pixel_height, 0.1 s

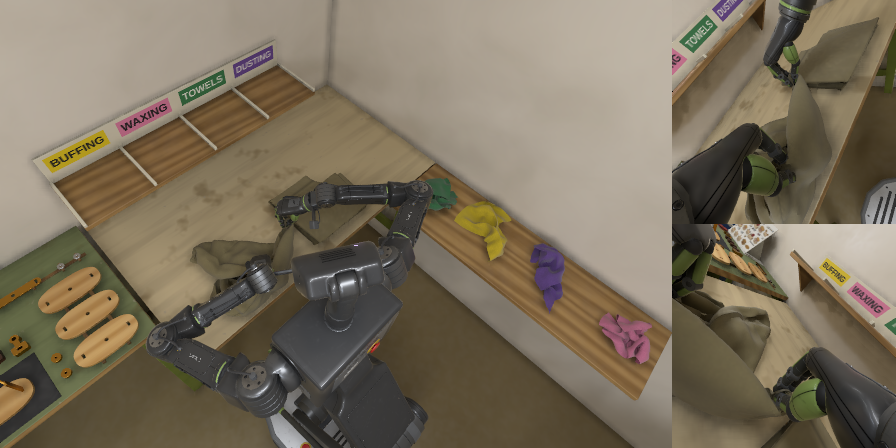R -95 1210 772, -17 98 2, -98 -17 11, 0, tips 15 40 124, 22 50 126, 5 50 127, -12 47 122, -28 86 110. L -135 1196 555, 1 100 -5, 25 -5 -97, 0, tips 16 -36 125, 22 -49 125, 9 -53 126, -12 -47 121, -28 -49 109. Base. Camera 1318, 6 84 54, 100 -7 0

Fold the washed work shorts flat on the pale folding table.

R284226084500500500500t505535480i496478488m500486492r500500500l500501500 L267281099498501499499t505457477i496523488m496513493r500500500 B500500500
